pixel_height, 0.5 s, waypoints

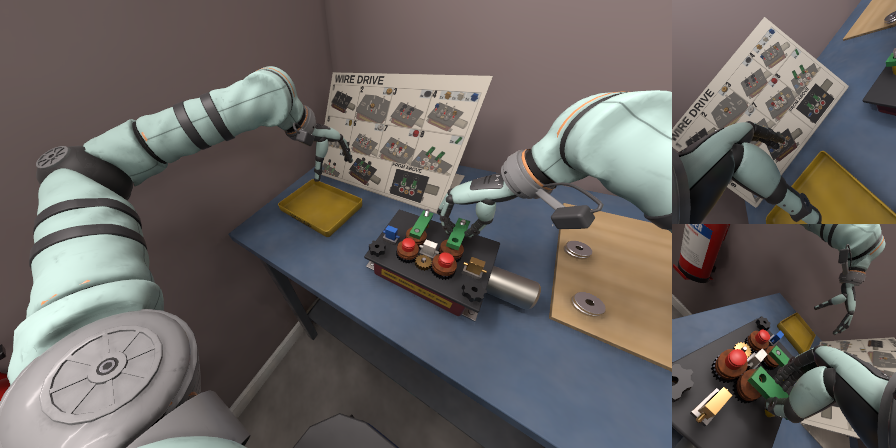R 175 309 271, 0 100 0, -81 0 59, 15, tips 13 24 104, 20 51 105, 6 52 105. L -43 273 464, 0 100 0, -73 0 -69, 81, tips 13 10 103, 20 -89 104, 5 -90 105. Base. Camera 415, -9 70 71, 99 13 0

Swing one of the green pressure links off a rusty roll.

R482224127500500500485t501515496i499492497m499492497 L332166142499500500500t500500500i500500500m500500500 B500500500
